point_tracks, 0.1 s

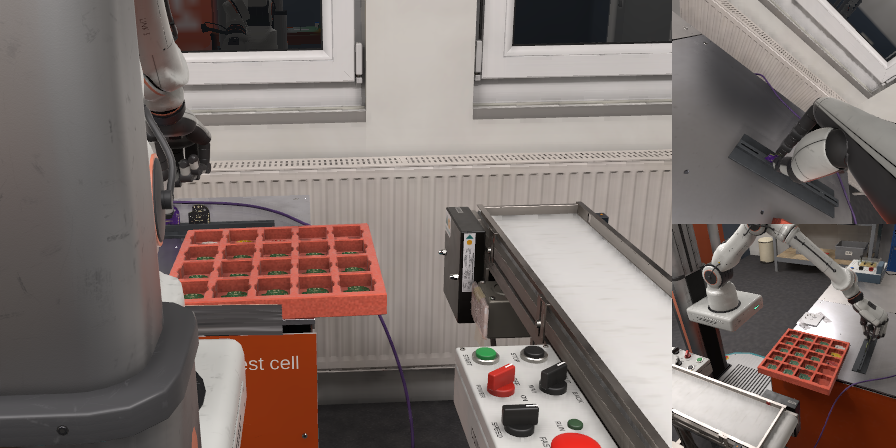R -298 -34 1385, 1 95 31, -6 -31 95, 0, tips 21 56 177, 23 76 179, 8 62 105, -14 57 93, -30 56 84. Base. Camera 1190, -2 -95 -31
0: (161.6, 137.2, 1.348)
1: (166.4, 205.4, 1.375)
2: (168.1, 202.2, 1.394)
3: (0.021, 0.056, 0.177)
4: (0.023, 0.076, 0.179)
5: (0.008, 0.062, 0.105)
6: (-0.014, 0.057, 0.093)
7: (-0.030, 0.056, 0.084)
base: (0.000, 0.000, 0.000)

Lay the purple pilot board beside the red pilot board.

0: (161.8, 135.5, 1.347)
1: (166.6, 203.8, 1.375)
2: (168.3, 200.6, 1.394)
3: (0.022, 0.059, 0.176)
4: (0.023, 0.072, 0.177)
5: (0.009, 0.062, 0.101)
6: (-0.014, 0.057, 0.089)
7: (-0.030, 0.057, 0.081)
